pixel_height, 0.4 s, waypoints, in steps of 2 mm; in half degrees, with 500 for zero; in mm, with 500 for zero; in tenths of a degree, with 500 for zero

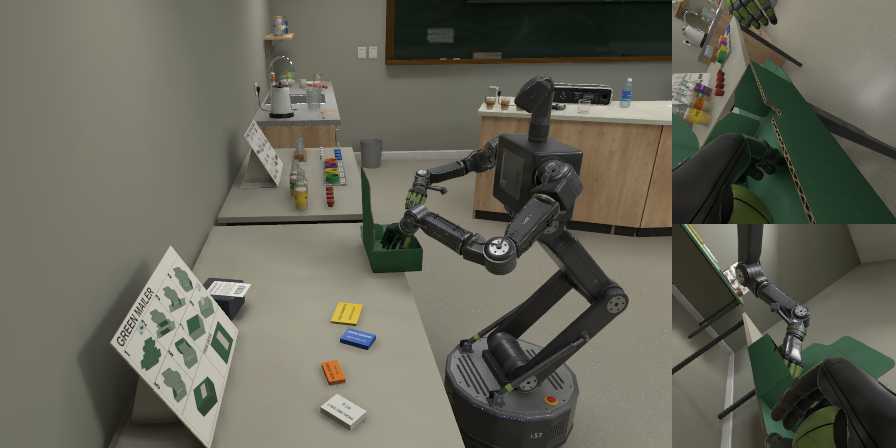R 311 760 1955, -35 75 -56, 1 -60 -80, 10, tips 15 34 124, 21 59 126, 4 59 126, -13 60 122, -27 62 110. L 194 793 1653, -33 94 0, 7 3 -100, 90, tips 14 6 124, 21 -99 125, 4 -98 125, -13 -99 122, -27 -97 106. Base. Camera 1610, 0 38 93, 100 1 0

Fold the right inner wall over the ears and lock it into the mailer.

R413230385474496481501t500500500i500500500m500499499r500500500l500501500 L393257402500500498485t509489501i501502501m500500500r500500500l500498499
